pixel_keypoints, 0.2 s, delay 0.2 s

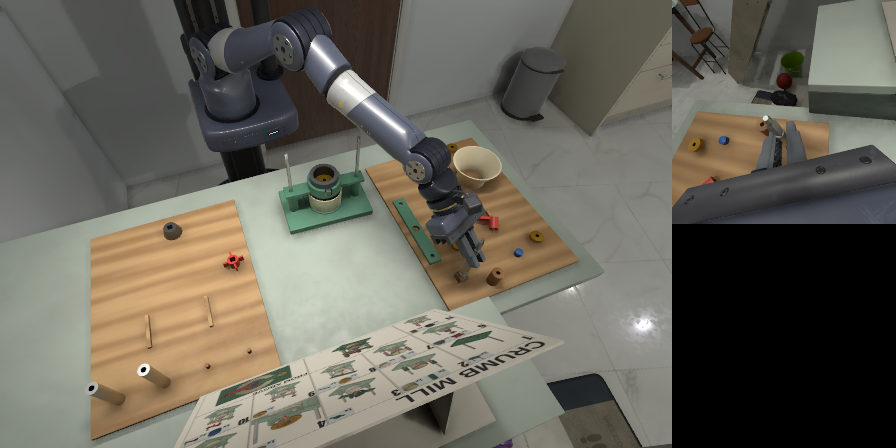R 278 69 736, 50 83 25, -73 56 -40, 9. Base. Camera 1582, 0 -58 -82

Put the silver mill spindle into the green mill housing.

R613471493642542492635553495 B500500500
